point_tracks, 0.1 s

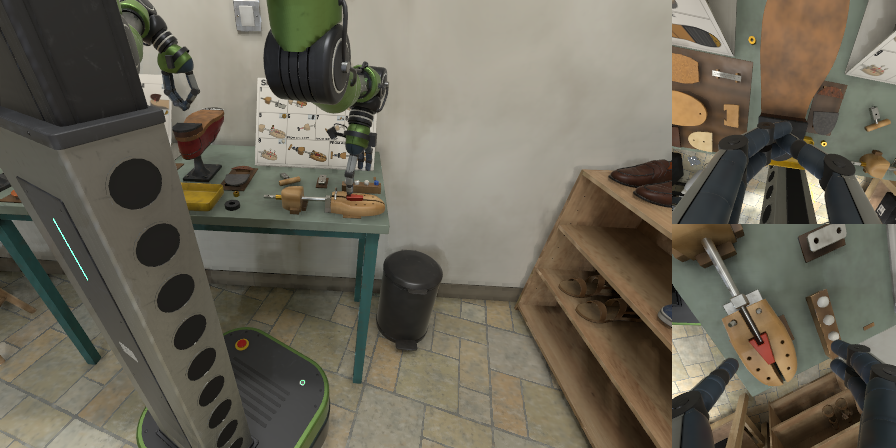R 58 -129 864, 3 72 69, 38 -65 66, 100, tips 0 -59 146, 12 58 146, -12 58 147. L -440 -348 928, -2 83 56, 100 0 3, 0, tips 0 0 142, 12 0 145, -12 -2 145. Base. Camera 1265, 2 -83 -56
0: (357.3, 135.2, 0.781)
1: (348.7, 188.3, 0.824)
2: (363.4, 164.0, 0.904)
3: (0.000, -0.059, 0.146)
4: (0.012, 0.058, 0.146)
5: (-0.012, 0.058, 0.147)
10: (173.8, 57.8, 0.862)
11: (188.0, 103.8, 0.929)
12: (181.1, 103.7, 0.928)
13: (0.000, 0.000, 0.142)
14: (0.012, 0.000, 0.145)
15: (-0.012, -0.002, 0.145)
base: (0.000, 0.000, 0.000)

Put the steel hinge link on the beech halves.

0: (351.0, 128.9, 0.788)
1: (340.2, 180.7, 0.838)
2: (362.0, 157.9, 0.908)
3: (0.000, -0.060, 0.146)
5: (-0.012, 0.059, 0.146)
10: (173.8, 57.8, 0.862)
11: (188.1, 103.8, 0.929)
12: (181.0, 103.7, 0.928)
13: (0.000, -0.019, 0.130)
14: (0.012, 0.017, 0.135)
15: (-0.012, 0.015, 0.136)
